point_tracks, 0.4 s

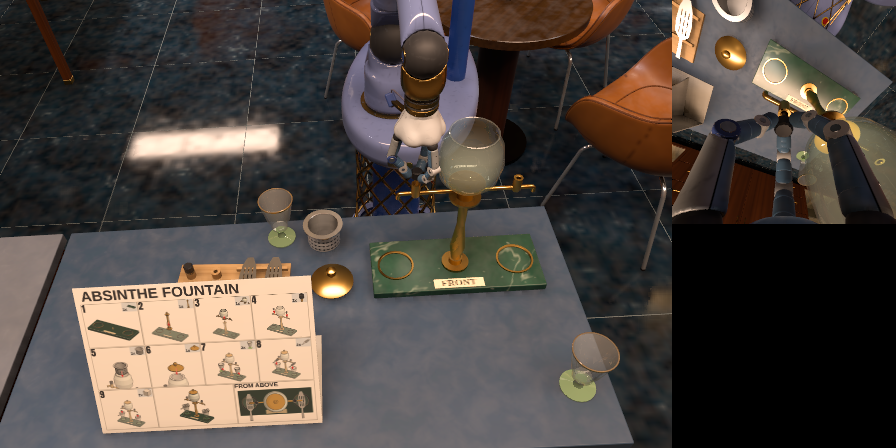R 155 -101 1108, 5 67 74, 100 -6 -2, 16, tips 0 -16 146, 14 8 147, -14 8 146. Base. Camera 1065, -5 -67 -74
0: (419.4, 120.1, 1.019)
1: (406.5, 171.1, 1.108)
2: (425.4, 170.0, 1.107)
3: (0.000, -0.016, 0.146)
4: (0.014, 0.008, 0.147)
5: (-0.014, 0.008, 0.146)
base: (0.000, 0.000, 0.000)

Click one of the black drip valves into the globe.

0: (418.8, 121.8, 1.022)
1: (410.0, 172.3, 1.111)
2: (420.9, 171.7, 1.111)
3: (0.000, -0.008, 0.142)
4: (0.002, 0.001, 0.141)
5: (-0.004, 0.002, 0.141)
